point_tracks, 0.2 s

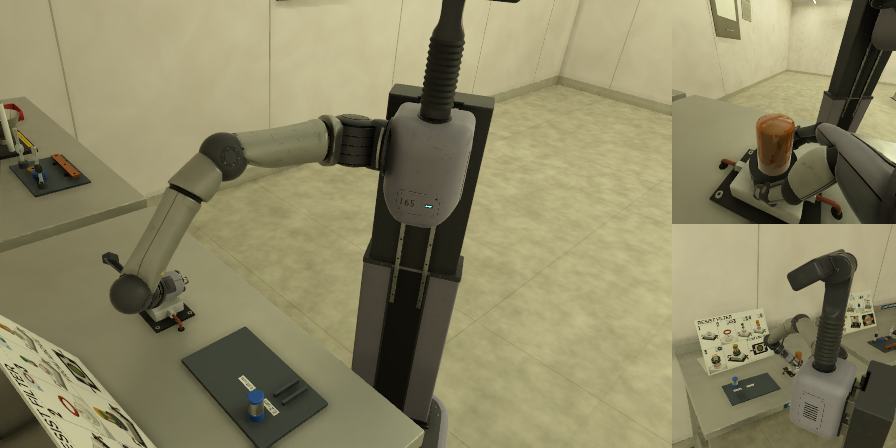R -375 137 1116, -49 31 81, 76 -30 58, 53, tips 14 6 105, 20 71 105, 5 71 105, -9 37 46. Base. Camera 776, 7 -85 -52
0: (172.0, 274.4, 1.018)
1: (141.8, 294.0, 1.095)
2: (174.5, 281.4, 1.137)
3: (0.014, 0.006, 0.105)
4: (0.020, 0.071, 0.105)
5: (0.005, 0.071, 0.105)
6: (-0.009, 0.037, 0.046)
base: (0.000, 0.000, 0.000)

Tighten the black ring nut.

0: (171.9, 274.3, 1.019)
1: (145.3, 292.3, 1.100)
2: (171.6, 282.4, 1.133)
3: (0.015, 0.021, 0.104)
4: (0.020, 0.063, 0.105)
5: (0.005, 0.063, 0.104)
6: (-0.009, 0.036, 0.047)
